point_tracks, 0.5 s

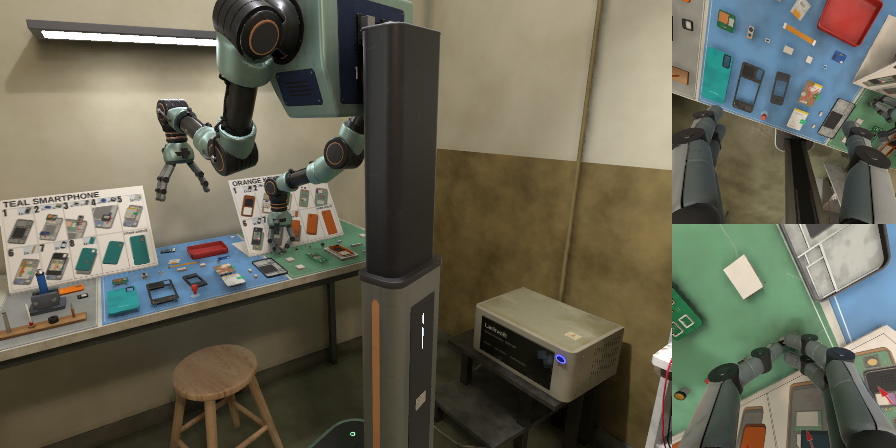R -201 91 1488, 3 96 28, -100 4 -4, 1, tips 0 -10 145, 12 8 147, -12 7 146. L -459 -98 1218, 3 96 27, 66 -22 72, 126, tips 0 75 145, 12 -74 147, -12 -74 147. Base. Camera 511, -3 -96 -27
0: (278.6, 216.3, 1.455)
1: (283.5, 247.5, 1.488)
2: (277.9, 247.8, 1.487)
3: (0.000, -0.010, 0.145)
4: (0.012, 0.008, 0.147)
5: (-0.012, 0.007, 0.146)
10: (177.7, 150.6, 1.185)
11: (204.7, 186.9, 1.270)
12: (159.7, 194.9, 1.165)
13: (0.000, 0.075, 0.145)
14: (0.012, -0.074, 0.147)
15: (-0.012, -0.074, 0.147)
base: (0.000, 0.000, 0.000)

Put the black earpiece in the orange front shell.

0: (278.6, 216.4, 1.455)
1: (286.1, 247.5, 1.489)
2: (275.3, 248.0, 1.487)
3: (0.000, -0.019, 0.146)
4: (0.012, 0.018, 0.147)
5: (-0.012, 0.018, 0.147)
10: (177.8, 150.6, 1.185)
11: (204.7, 186.9, 1.270)
12: (159.8, 194.9, 1.165)
